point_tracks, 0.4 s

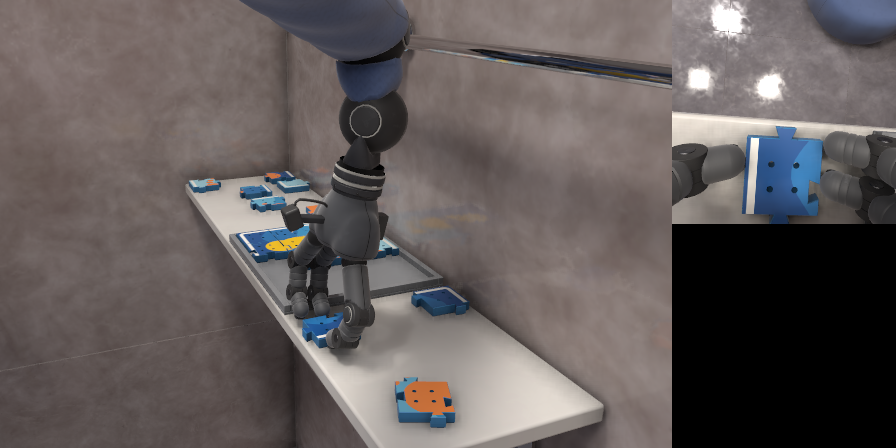R -17 127 822, -22 93 30, -40 -37 84, 53, tips 0 -39 162, 15 37 164, -15 37 164. Base. Camera 403, 0 -94 -33
0: (343.1, 236.1, 0.787)
1: (332.7, 341.2, 0.792)
2: (310.0, 311.7, 0.853)
3: (0.000, -0.039, 0.162)
4: (0.015, 0.037, 0.164)
5: (-0.015, 0.037, 0.164)
base: (0.000, 0.000, 0.000)

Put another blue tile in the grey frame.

0: (343.3, 235.6, 0.787)
1: (331.5, 338.6, 0.796)
2: (311.8, 313.0, 0.850)
3: (0.000, -0.031, 0.159)
4: (0.015, 0.029, 0.160)
5: (-0.015, 0.029, 0.160)
